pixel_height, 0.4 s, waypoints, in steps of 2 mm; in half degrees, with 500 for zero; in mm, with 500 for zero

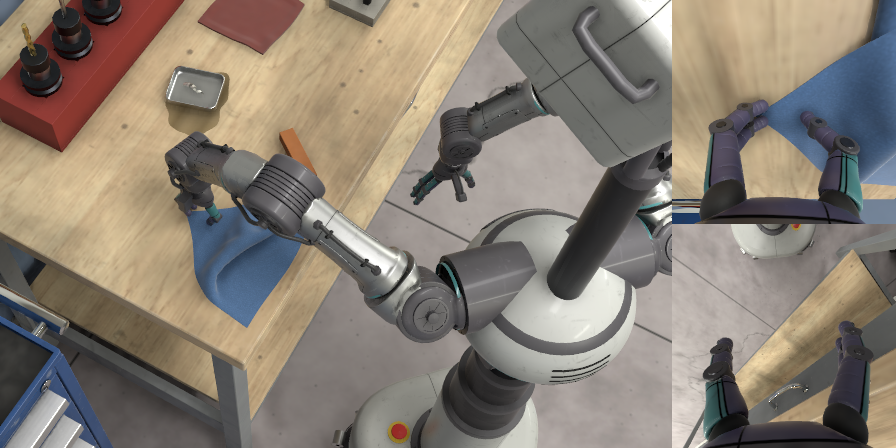R 256 1429 822, 0 100 0, -96 0 -29, 83, tips 0 -50 96, 8 49 97, -8 49 97. L -143 1423 761, 0 100 0, 83 1 -56, 26, tips 0 19 96, 8 -18 97, -8 -18 97. Camera 2334, 5 88 47, 100 -5 0

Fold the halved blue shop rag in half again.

R410183466498500515500 L199214455499500499487t500494500i500509500m500505500
